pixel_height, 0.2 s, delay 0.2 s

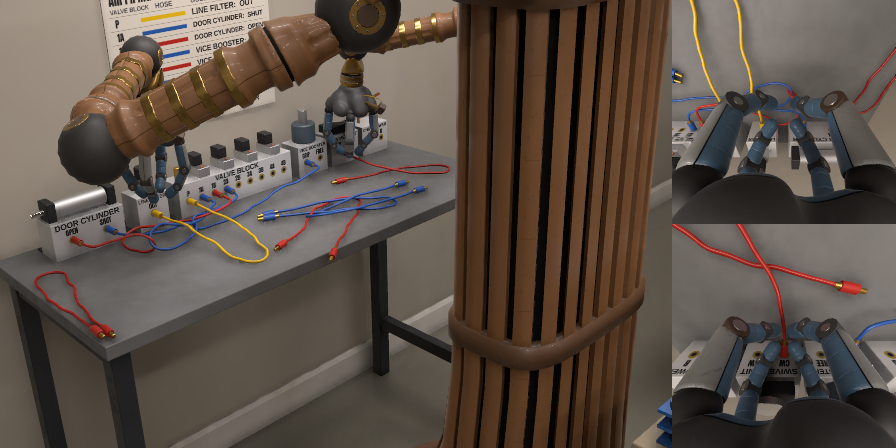R 6 711 2136, -6 100 7, -100 -6 4, 22, tips 0 -21 178, 20 0 178, 1 21 177, -20 0 177. L -402 618 1640, -3 100 3, -4 3 -100, 33, tips 0 26 179, 26 0 179, 0 -27 179, -27 0 179. Base. Camera 766, -2 40 92, 100 4 0

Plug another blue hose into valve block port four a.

R361139091494515496512t500494501i507500501m500506502r493500502 L156189148500500500501t500500500i500500500m500500500r500500500 B500500500
